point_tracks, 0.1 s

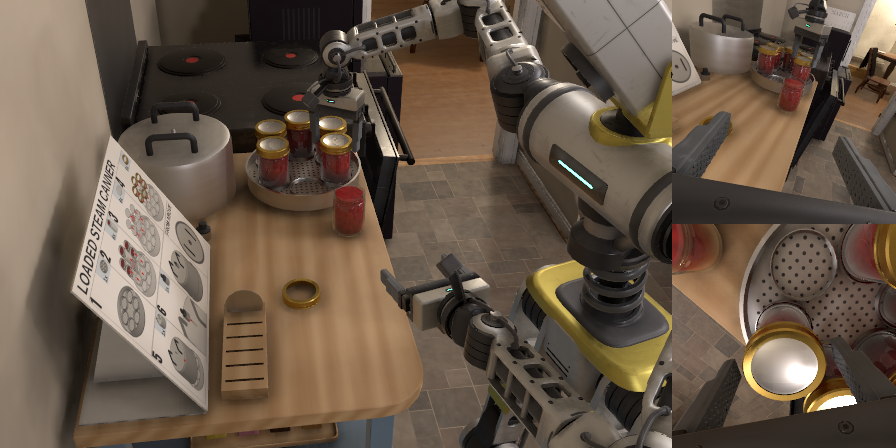R -1 -177 1554, 0 80 60, -92 -24 32, 83. L 126 72 1124, -36 -40 85, 93 -21 30, 94. Base. Camera 891, 1 -81 -59
0: (334.7, 89.2, 1.482)
1: (357.0, 145.2, 1.538)
2: (312.8, 135.4, 1.571)
10: (455.2, 307.7, 1.022)
11: (449.1, 261.2, 1.141)
12: (382.8, 277.8, 1.106)
base: (0.000, 0.000, 0.000)

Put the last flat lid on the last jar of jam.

0: (334.7, 86.3, 1.478)
1: (357.1, 142.5, 1.534)
2: (312.8, 132.7, 1.567)
10: (455.2, 307.6, 1.022)
11: (449.2, 261.1, 1.141)
12: (382.8, 277.7, 1.106)
